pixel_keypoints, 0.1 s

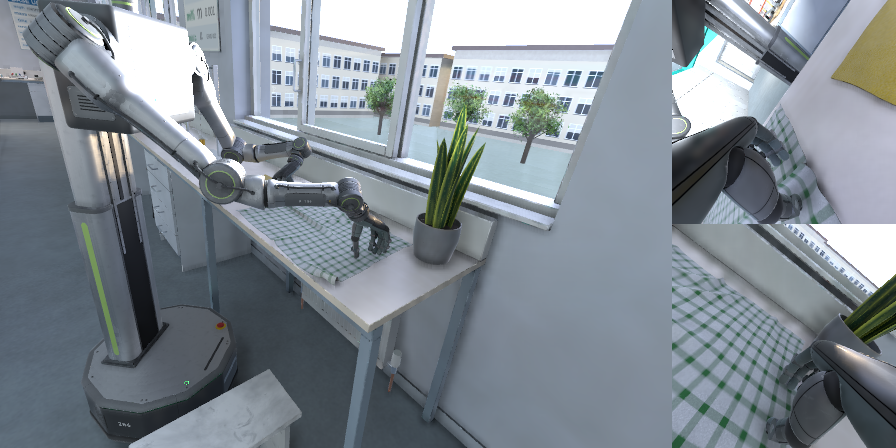R 94 88 1049, -8 91 42, 76 -22 61, 52, tips 18 21 148, 25 91 149, 5 91 149, -15 91 144, -33 94 130. L -226 -112 1427, 11 99 13, 75 -17 63, 52, tips 18 -20 148, 25 -90 149, 5 -90 149, -15 -91 145, -33 -94 130. Camera 1380, 9 -91 -41

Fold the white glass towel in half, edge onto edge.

R532489500519544498536534503t500500500i500500500m500500500r500500500l500500500 L445421500454461497443463503t500500500m500500500r500500500l500500500
